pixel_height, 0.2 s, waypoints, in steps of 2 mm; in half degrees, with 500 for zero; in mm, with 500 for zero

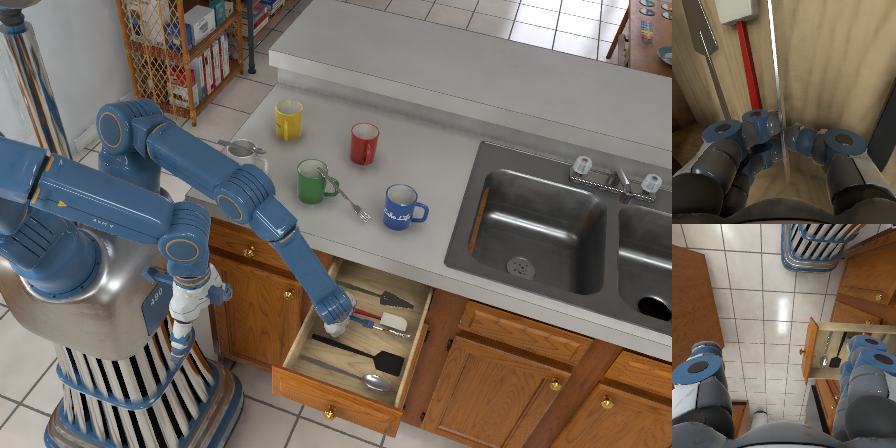R -177 870 609, 0 100 0, 34 0 94, 115, tips 0 -72 116, 15 70 117, -15 70 117. L 104 1238 891, 17 87 47, -29 50 -82, 0, tips 0 11 108, 15 -10 111, -15 -9 110. Camera 1975, 5 71 70, 100 -7 0

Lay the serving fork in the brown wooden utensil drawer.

R198318553 L341316368500500500501t500500499i500497499m500497499
